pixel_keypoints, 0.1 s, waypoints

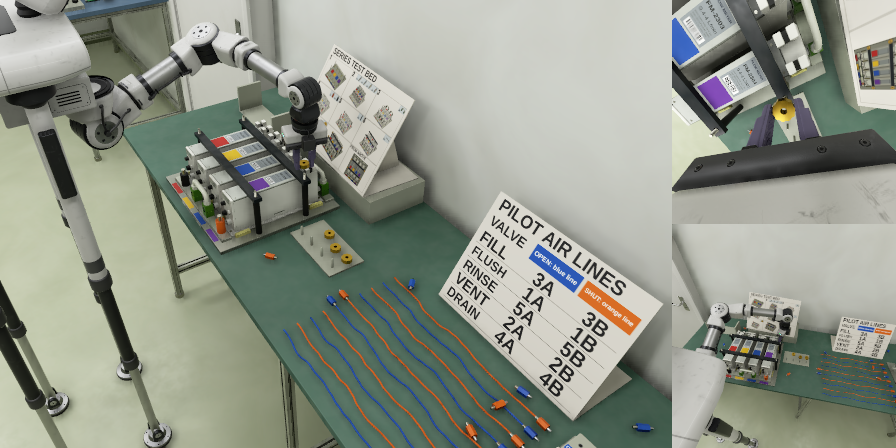R -86 -164 1599, -5 69 72, 94 -21 26, 29. Base. Camera 1082, 1 -77 -64

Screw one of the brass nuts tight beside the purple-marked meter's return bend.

R468359504464413506471411502 B500500500
